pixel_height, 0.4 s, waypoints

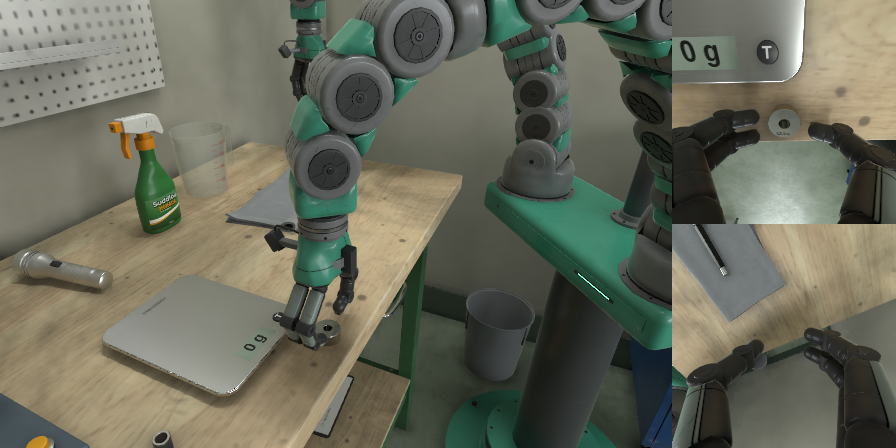R -64 250 1131, 0 100 0, -66 0 75, 44, tips 0 -31 146, 12 30 147, -12 30 147. L -17 403 459, 1 100 0, 51 0 86, 47, tips 0 33 129, 12 -32 131, -12 -32 131. Camera 422, -1 48 88, 100 1 0

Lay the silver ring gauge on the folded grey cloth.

R310097172500500500501t500500500i500500500m500500500 L326335002500500500501t500500500i500500500m500500500
